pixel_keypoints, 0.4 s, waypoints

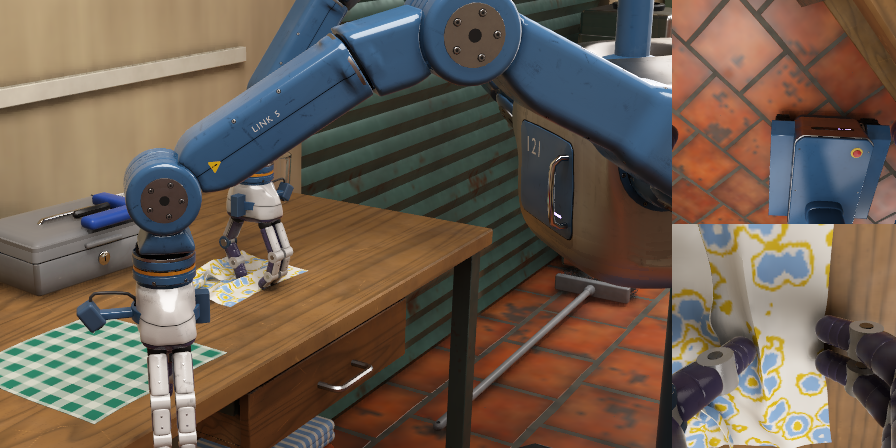R -125 76 1637, -2 96 29, 82 18 -55, 35, tips 0 -26 145, 12 27 146, -12 27 146. L -166 193 1066, -1 96 29, -22 -29 93, 126, tips 0 75 145, 12 -74 147, -12 -74 147. Camera 567, 1 -96 -29

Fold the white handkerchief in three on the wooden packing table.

R416462500406570499429579502t500506500i500493500m500499500 L330619500328741500339840500
